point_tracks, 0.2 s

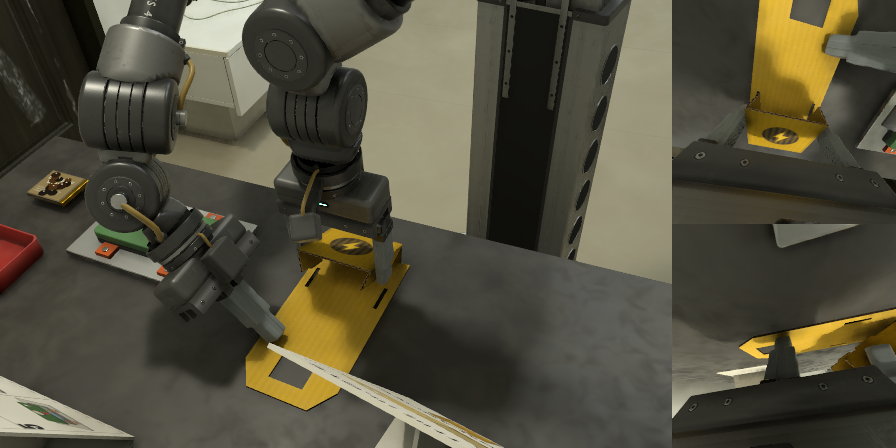R -72 114 708, 65 71 26, 44 -64 64, 0. L 8 39 731, 11 71 69, -89 -24 39, 90. Base. Camera 570, -10 -74 -67
0: (191.0, 250.5, 0.677)
1: (264.4, 334.1, 0.702)
2: (273.6, 320.6, 0.715)
10: (328.8, 177.1, 0.648)
11: (299.5, 245.5, 0.753)
12: (386.5, 271.2, 0.710)
base: (0.000, 0.000, 0.000)

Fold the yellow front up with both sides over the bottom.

0: (194.0, 254.9, 0.682)
1: (266.2, 337.9, 0.708)
2: (275.3, 324.4, 0.721)
10: (330.5, 185.5, 0.654)
11: (303.7, 252.9, 0.758)
12: (384.3, 277.3, 0.717)
